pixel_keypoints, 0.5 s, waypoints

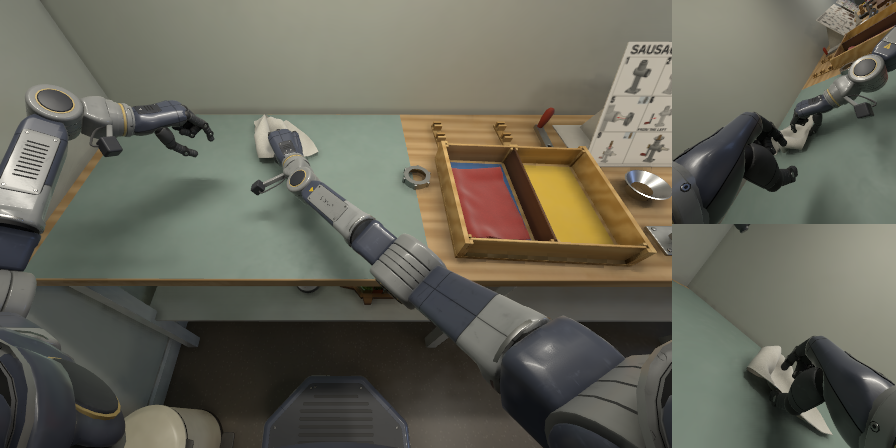R -168 -210 804, -27 -12 95, -28 -94 -20, 22, tips 16 21 124, 15 72 125, 6 44 74, -10 40 66, -21 39 59. L -308 -181 645, 29 33 90, -71 71 -3, 21, tips 14 -22 124, 15 -72 125, 6 -43 74, -10 -40 66, -22 -39 60. Base. Head 0 55. Camera 1431, 0 -57 -82

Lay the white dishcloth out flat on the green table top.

R478363528472390525468364526t498497500i500500500m500500500r500500499l500500500 L320325501359388501370373500t500500500i500500500m500500501r500500501l500500499 B500500500
